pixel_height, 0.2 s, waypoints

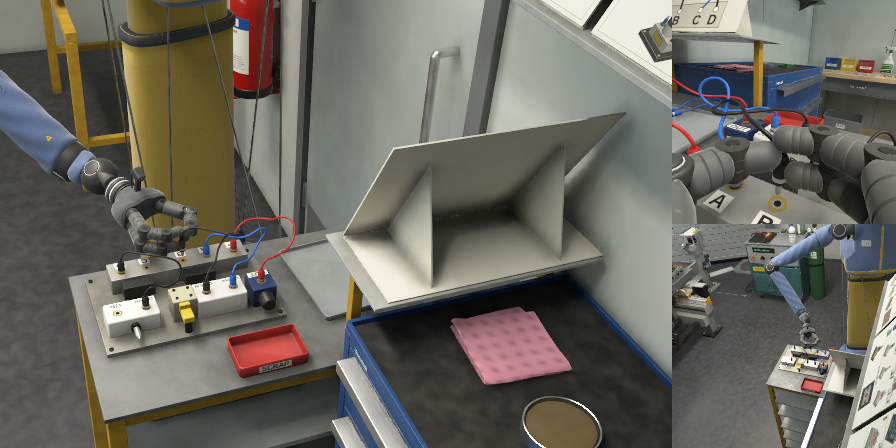R -235 1015 1376, 74 9 -67, -67 0 -74, 0, tips 0 -14 159, 15 1 158, -15 11 160. Base. Camera 1116, 4 57 82, 100 -6 0

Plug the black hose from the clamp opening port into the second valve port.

R180241095498500502500t500516489i500489493m500486493 B500500500
